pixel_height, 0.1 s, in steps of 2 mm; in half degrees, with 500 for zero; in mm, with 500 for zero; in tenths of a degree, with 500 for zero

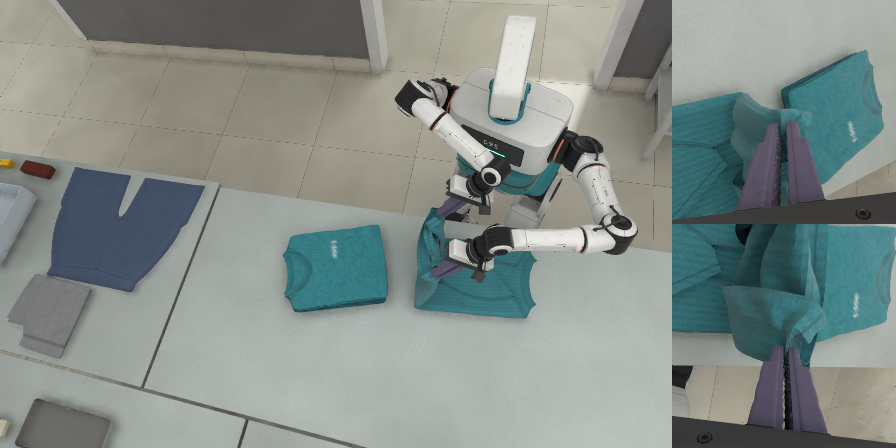R 67 1469 749, -53 85 2, -84 -53 14, 3. L 37 1469 554, -58 81 1, -80 -58 14, 7. Base. Camera 2540, -16 88 44, 98 18 0

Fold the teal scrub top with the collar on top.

R441211536500500500497 L437272536500500500501 B500500501
